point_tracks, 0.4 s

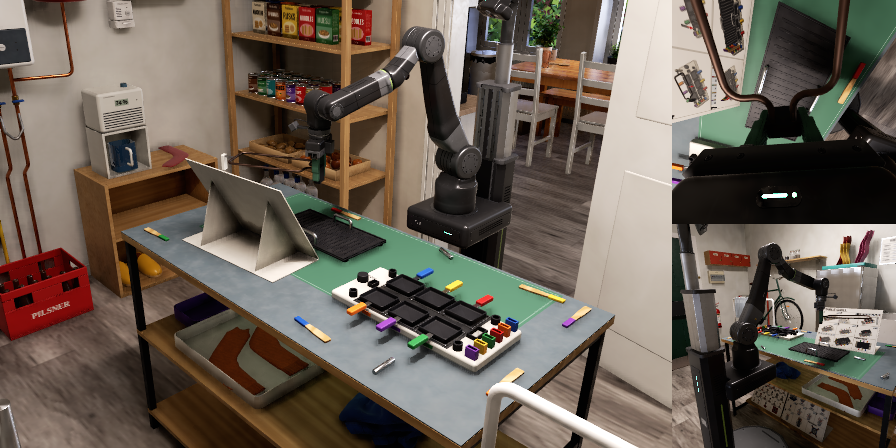R -53 -154 1980, -2 91 42, 33 -39 86, 40. Base. Camera 875, 1 -92 -40
0: (318.1, 136.4, 1.929)
1: (314.4, 176.8, 1.954)
2: (321.3, 170.5, 2.006)
base: (0.000, 0.000, 0.000)

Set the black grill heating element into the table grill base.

0: (335.0, 144.8, 1.879)
1: (329.7, 185.3, 1.909)
2: (337.8, 180.2, 1.949)
